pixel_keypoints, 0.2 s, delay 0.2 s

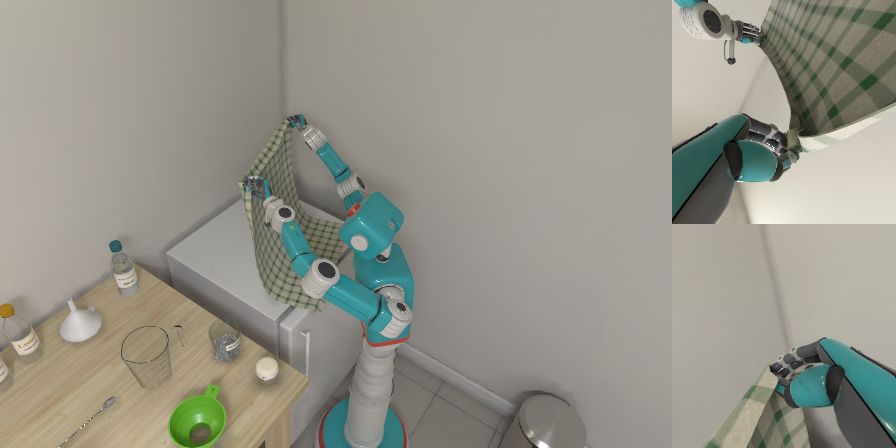R -167 -352 1730, -89 -9 46, 35 -78 52, 0, tips 11 28 80, 14 38 82, 3 39 82, -8 35 81, -18 36 72. L -259 -113 1452, -95 -30 6, -29 79 -54, 0, tips 9 -29 81, 13 -38 83, 3 -34 82, -9 -32 80, -18 -33 72. Camera 1322, 5 -75 -66

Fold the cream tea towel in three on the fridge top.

R487329477455327478457324475t500504499i500497499m500499500r500501500 L455442479412425471417413474t501493497i500507497m500500500
